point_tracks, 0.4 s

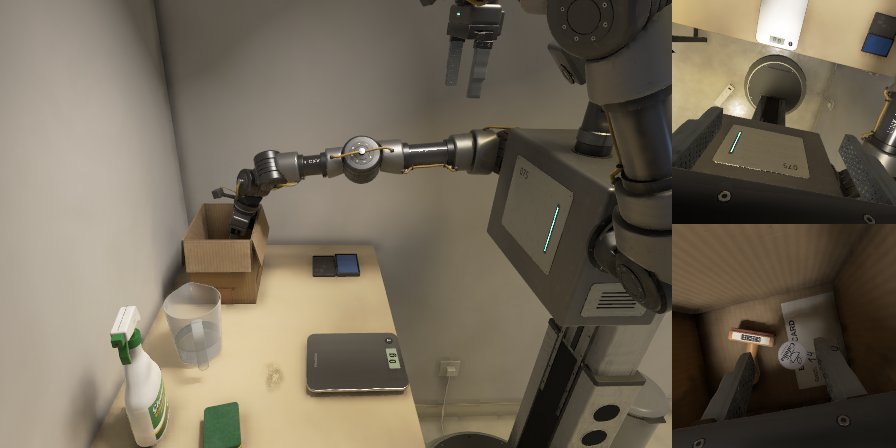R -305 60 1190, -41 82 40, -5 -46 89, 56. L 217 -240 707, -3 88 47, -5 -47 88, 110. Camera 1623, 3 -88 -47
0: (242.9, 209.2, 1.142)
1: (227.3, 250.5, 1.157)
2: (231.9, 237.3, 1.224)
10: (474.1, 4.0, 0.651)
11: (449.9, 77.2, 0.765)
12: (474.4, 89.9, 0.650)

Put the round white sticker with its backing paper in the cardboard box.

0: (244.9, 188.3, 1.109)
1: (226.0, 230.0, 1.123)
2: (231.0, 217.4, 1.190)
10: (474.3, 3.9, 0.651)
11: (450.0, 77.1, 0.765)
12: (474.5, 89.8, 0.650)
